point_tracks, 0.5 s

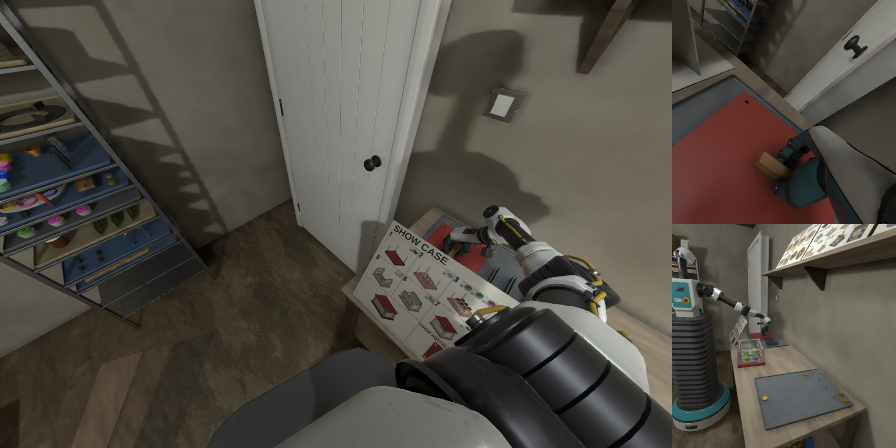R 446 105 857, 4 67 75, -70 -51 49, 14, tips 15 30 124, 24 58 125, 6 59 125, -10 41 59, -21 40 54. Base. Camera 736, 0 -67 -74
0: (463.7, 230.4, 0.768)
1: (455.7, 253.1, 0.849)
2: (447.3, 248.0, 0.865)
3: (0.015, 0.030, 0.124)
4: (0.024, 0.058, 0.125)
5: (0.006, 0.059, 0.125)
6: (-0.010, 0.041, 0.059)
7: (-0.021, 0.040, 0.054)
base: (0.000, 0.000, 0.000)

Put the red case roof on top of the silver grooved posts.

0: (465.1, 212.6, 0.735)
1: (454.7, 237.1, 0.818)
2: (449.6, 234.0, 0.829)
3: (0.016, 0.042, 0.121)
4: (0.023, 0.052, 0.123)
5: (0.005, 0.053, 0.122)
6: (-0.010, 0.042, 0.057)
7: (-0.021, 0.040, 0.052)
